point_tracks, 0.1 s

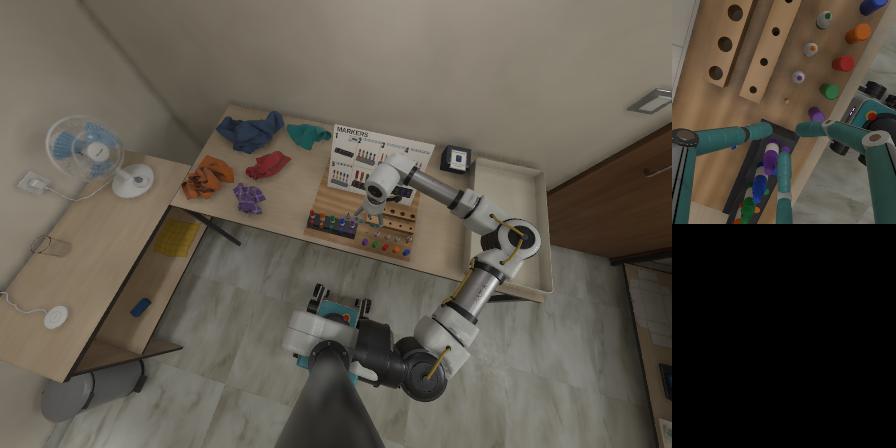R 131 -15 914, 0 36 93, -37 87 -33, 28, tips 0 -21 199, 17 10 200, -18 11 200. Base. Camera 999, 0 -36 -93
0: (371.5, 206.9, 0.802)
1: (368.9, 214.3, 0.922)
2: (365.1, 224.5, 0.906)
3: (0.000, -0.021, 0.199)
4: (0.017, 0.010, 0.200)
5: (-0.018, 0.011, 0.200)
base: (0.000, 0.000, 0.000)

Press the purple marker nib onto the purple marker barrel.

0: (381.4, 214.6, 0.838)
1: (377.8, 220.8, 0.958)
2: (373.9, 230.6, 0.942)
